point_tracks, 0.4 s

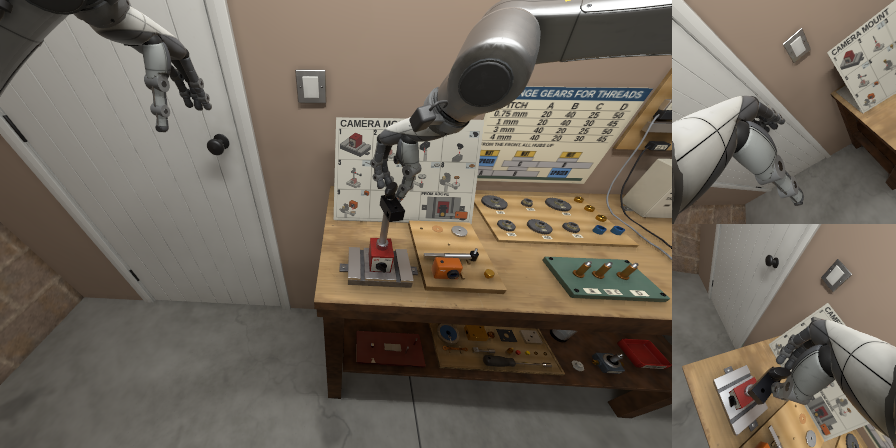R 107 -72 472, 2 77 64, -49 -55 67, 29, tips 15 28 134, 26 73 135, 6 73 135, -11 44 71. L -262 -195 437, 0 77 64, -5 64 -77, 104, tips 9 10 133, 25 -112 135, 7 -113 135, -11 -113 131. Base. Camera 484, 0 -77 -64
0: (401.4, 119.1, 0.395)
1: (400.2, 191.0, 0.455)
2: (383.5, 179.2, 0.489)
3: (0.015, 0.028, 0.134)
4: (0.026, 0.073, 0.135)
5: (0.006, 0.073, 0.135)
6: (-0.011, 0.044, 0.071)
10: (152.6, 23.1, 0.360)
11: (164.3, 122.8, 0.389)
12: (201.2, 101.6, 0.484)
13: (0.009, 0.010, 0.133)
14: (0.025, -0.112, 0.135)
15: (0.007, -0.113, 0.135)
16: (-0.011, -0.113, 0.131)
base: (0.000, 0.000, 0.000)

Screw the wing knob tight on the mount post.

0: (402.5, 118.3, 0.396)
1: (398.2, 187.8, 0.463)
2: (384.8, 180.5, 0.483)
3: (0.016, 0.036, 0.134)
4: (0.026, 0.064, 0.135)
5: (0.006, 0.068, 0.135)
6: (-0.011, 0.043, 0.071)
10: (152.4, 23.2, 0.360)
11: (164.1, 122.9, 0.390)
12: (201.0, 101.6, 0.485)
